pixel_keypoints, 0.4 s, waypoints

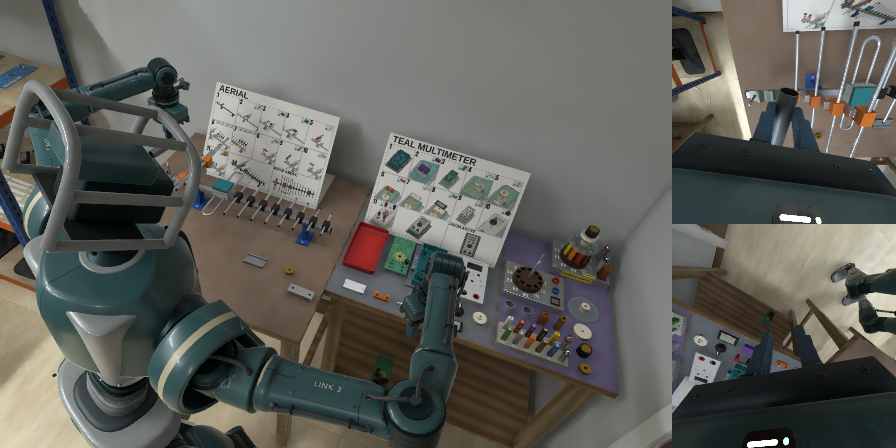R 182 232 1034, -11 70 71, -91 22 -36, 32. L -474 -248 1373, -11 70 71, 82 46 -33, 24. Base. Camera 1056, 11 -70 -71

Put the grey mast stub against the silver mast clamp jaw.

R595608500591651500571661500 L324345548334397549324392542 B500500500
